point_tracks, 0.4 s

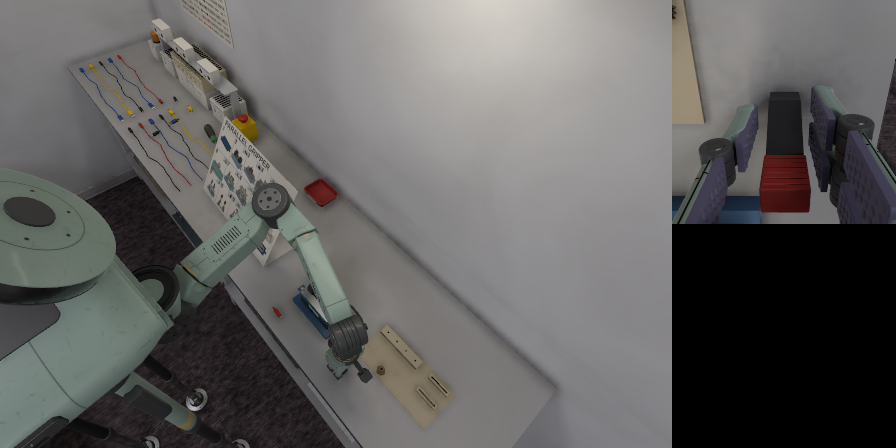R 18 383 1028, -3 59 81, -76 51 -40, 35. Base. Camera 1094, 3 -59 -81
0: (344.0, 352.0, 0.931)
1: (349.5, 359.5, 1.040)
2: (333.9, 373.1, 1.017)
base: (0.000, 0.000, 0.000)

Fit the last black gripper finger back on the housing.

0: (343.3, 353.4, 0.938)
1: (344.0, 365.0, 1.039)
2: (338.3, 370.0, 1.031)
